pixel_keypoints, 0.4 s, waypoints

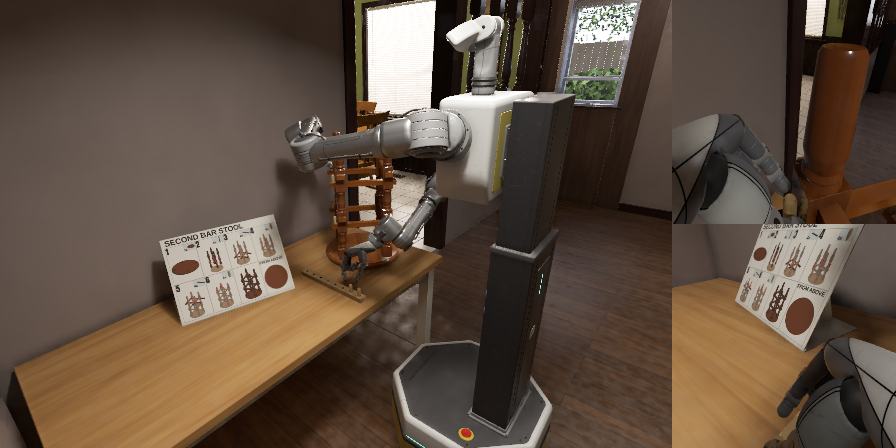R 55 196 1426, -17 97 -17, -94 -11 32, 13, tips 15 30 134, 16 72 136, 7 47 80, -11 44 72. L -26 -259 1696, 60 71 36, 7 40 -91, 15, tips 15 -29 134, 16 -73 136, 7 -48 76, -11 -45 69. Base. Camera 1411, -4 -92 -39

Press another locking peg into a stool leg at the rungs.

R519530500519579499509577501t500499500i500500499m500500500r500499500 L472374497489408500489406493t500500500i500501500m500500503r500501502 B500500500
